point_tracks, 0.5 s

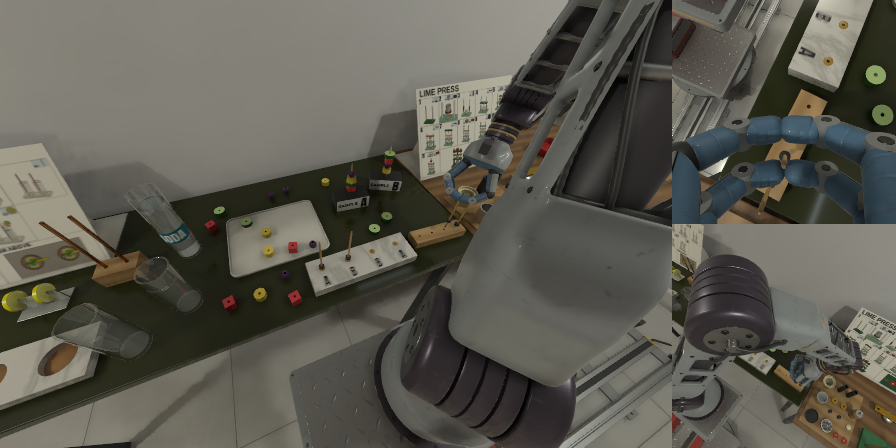R 299 -56 549, -36 85 39, -72 -52 46, 0, tips 18 -6 130, 18 5 129, -18 8 131, -18 -8 131. Base. Head -21 48. Camera 519, 0 -66 -75
0: (487.7, 152.8, 0.503)
1: (461.1, 202.2, 0.545)
2: (453.2, 198.4, 0.554)
3: (0.018, -0.006, 0.130)
4: (0.018, 0.005, 0.129)
5: (-0.018, 0.008, 0.131)
6: (-0.018, -0.008, 0.131)
base: (0.000, 0.000, 0.000)
head: (-0.369, 0.844)

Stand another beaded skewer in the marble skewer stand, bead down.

0: (461.9, 150.9, 0.469)
1: (435.8, 203.8, 0.510)
2: (427.8, 199.7, 0.520)
3: (0.018, -0.003, 0.127)
4: (0.018, -0.001, 0.125)
5: (-0.018, -0.001, 0.126)
6: (-0.018, 0.003, 0.125)
